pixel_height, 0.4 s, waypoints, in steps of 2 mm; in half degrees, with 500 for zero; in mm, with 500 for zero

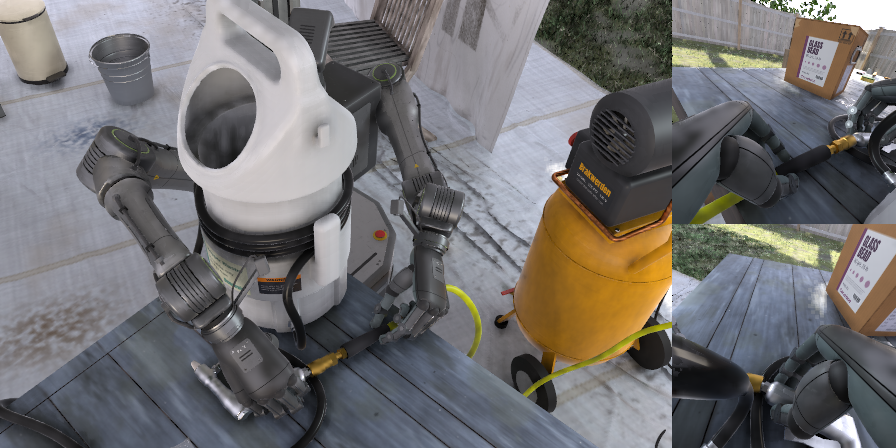R -69 855 467, 29 92 25, 52 7 -85, 23, tips 13 30 147, 24 72 149, 6 71 148, -14 70 144, -32 69 129. L 81 864 571, -65 68 -35, -38 11 92, 8, tips 18 -37 148, 18 -74 149, 8 -52 89, -12 -48 79, -26 -47 71. Camera 1667, 0 72 69, 100 0 0

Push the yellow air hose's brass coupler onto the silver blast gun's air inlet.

R293378407500499500485t501543483i500478491m500490495r500496499l501499500 L381328401500500500492t503470488i505531487m500500496r500500496l501500497
